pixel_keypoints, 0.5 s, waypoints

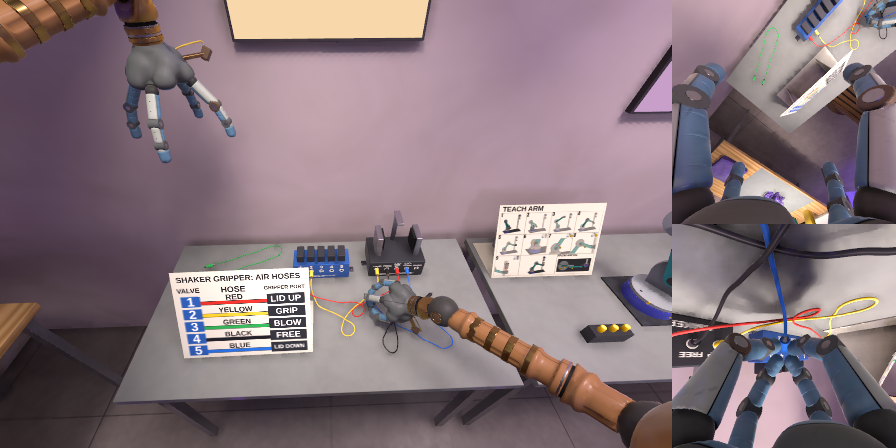R 126 261 1004, -61 7 79, -78 -26 -57, 14, tips 0 -19 178, 18 2 177, 0 14 176, -14 0 176. L -361 -220 667, 0 72 69, 100 -2 3, 195, tips 0 110 179, 110 0 179, 0 -110 179, -110 0 179. Base. Camera 964, 0 -72 -70

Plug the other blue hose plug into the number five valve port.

R544586531524575529522570539t500502499i498498499m500500500r500500500 L326278501393359501302361501 B500500500
